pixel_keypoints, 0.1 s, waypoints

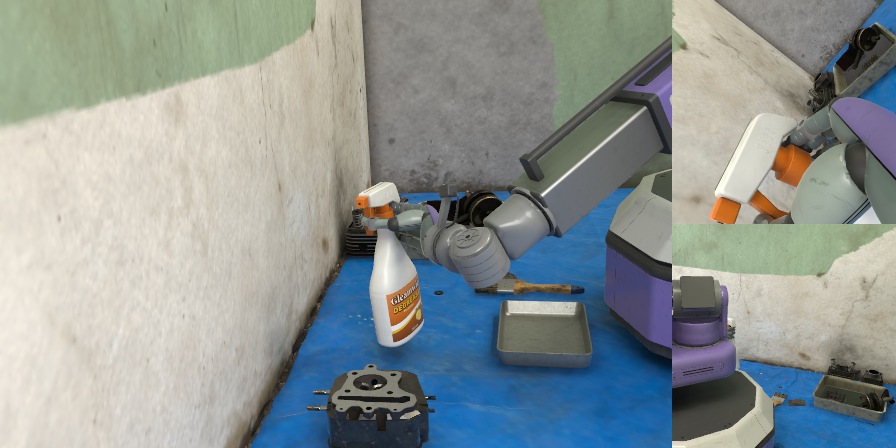R 65 -14 1231, -90 -11 42, 44 -22 87, 57, tips 13 11 122, 19 83 123, 4 83 123, -12 86 119, -28 96 101. Camera 591, -7 -96 -28

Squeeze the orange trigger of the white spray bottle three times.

R614510507535503512550491502t500503500i502499500m500498500r500498500l500500500
